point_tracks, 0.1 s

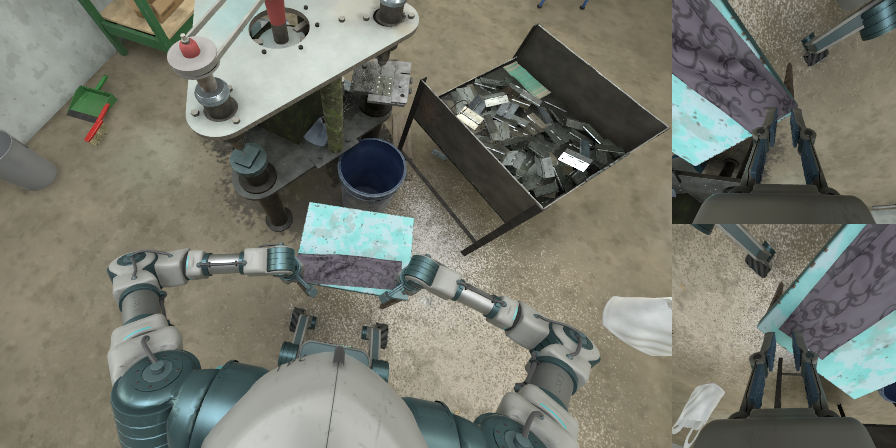R 211 197 876, 2 37 93, -57 -76 32, 21. L -125 165 887, 5 34 94, -72 66 -20, 17. Base. Head 10 69. Camera 1424, 0 -36 -93
0: (410.7, 278.2, 0.764)
1: (406.0, 290.8, 0.869)
2: (397.5, 280.0, 0.882)
10: (288.2, 267.6, 0.774)
11: (291.7, 278.5, 0.883)
12: (300.4, 270.4, 0.891)
base: (0.000, 0.000, 0.000)
head: (0.175, 1.200)

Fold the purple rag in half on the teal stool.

0: (409.7, 279.5, 0.775)
1: (405.3, 291.3, 0.881)
2: (396.6, 280.8, 0.893)
10: (291.9, 266.6, 0.787)
11: (293.3, 278.6, 0.894)
12: (301.8, 270.6, 0.903)
